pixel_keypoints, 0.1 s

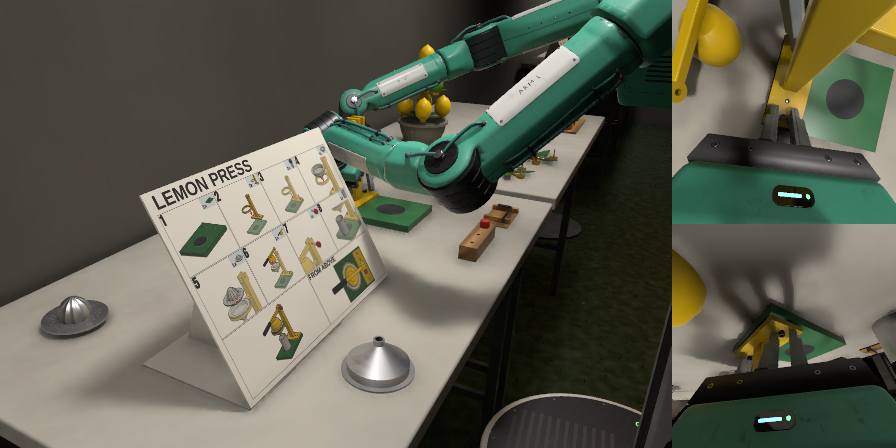R 75 -93 1415, 15 98 -12, 95 -11 28, 16. L 19 -57 1326, 20 62 76, 92 16 -37, 16. Base. Camera 500, 0 -92 -39

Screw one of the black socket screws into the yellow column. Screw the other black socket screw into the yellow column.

R512375492523445495533441503 L507410495515463504500462495 B500500500
